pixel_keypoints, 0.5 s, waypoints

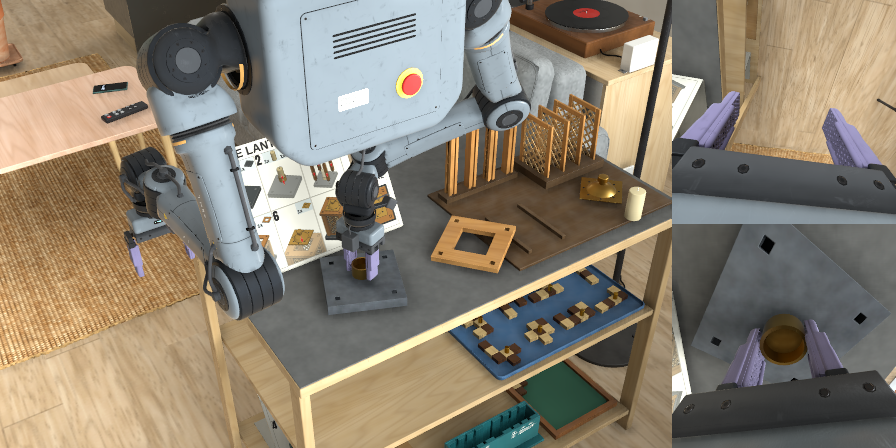R 56 96 1733, 5 81 59, 79 33 -52, 45. L -338 70 1569, 5 81 59, -87 32 -36, 94. Base. Camera 1966, -5 -81 -59

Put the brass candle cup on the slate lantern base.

R523500501514559500536573502 L318477500 B500500500
